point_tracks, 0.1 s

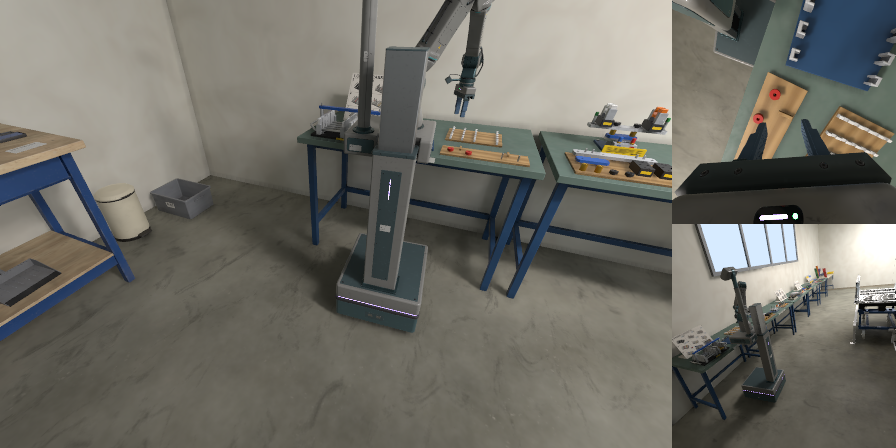R 590 -529 1442, -1 83 56, -12 -56 82, 48. Base. Camera 569, 0 -82 -57
0: (465.0, 84.7, 1.374)
1: (462.0, 113.9, 1.414)
2: (455.5, 110.2, 1.469)
base: (0.000, 0.000, 0.000)

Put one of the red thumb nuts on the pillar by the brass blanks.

0: (462.9, 91.2, 1.368)
1: (459.8, 120.3, 1.407)
2: (453.8, 116.3, 1.463)
